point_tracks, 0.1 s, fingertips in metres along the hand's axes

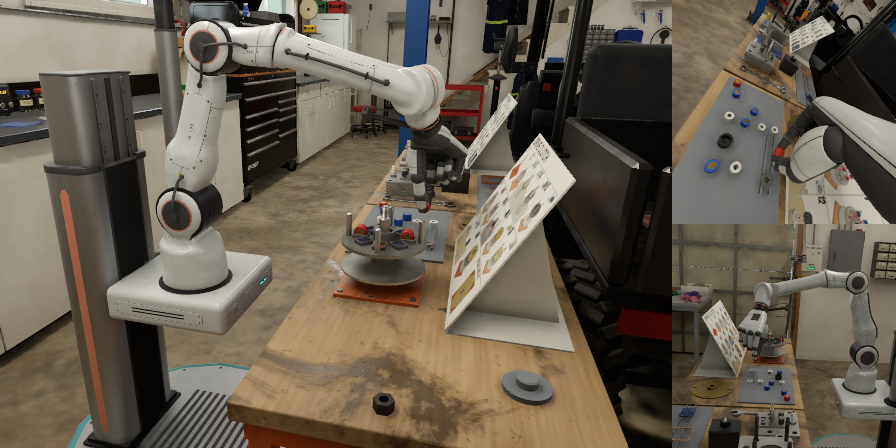R 206 -52 1130, 1 94 33, 53 -29 80, 3, tips 21 48 176, 23 82 178, 9 63 89, -14 60 80, -31 60 72. Base. Camera 419, 1 -94 -33
0: (427.6, 148.5, 1.090)
1: (422.7, 201.7, 1.121)
2: (426.5, 199.2, 1.139)
3 thumb: (0.021, 0.048, 0.176)
4 index: (0.023, 0.082, 0.178)
5 middle: (0.009, 0.063, 0.089)
6 ring: (-0.014, 0.060, 0.080)
7 little: (-0.031, 0.060, 0.072)
base: (0.000, 0.000, 0.000)

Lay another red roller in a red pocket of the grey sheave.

0: (423.6, 142.8, 1.078)
1: (419.0, 196.8, 1.108)
2: (423.7, 195.0, 1.122)
3 thumb: (0.022, 0.060, 0.172)
4 index: (0.024, 0.071, 0.174)
5 middle: (0.009, 0.062, 0.090)
6 ring: (-0.015, 0.060, 0.079)
7 little: (-0.030, 0.059, 0.073)
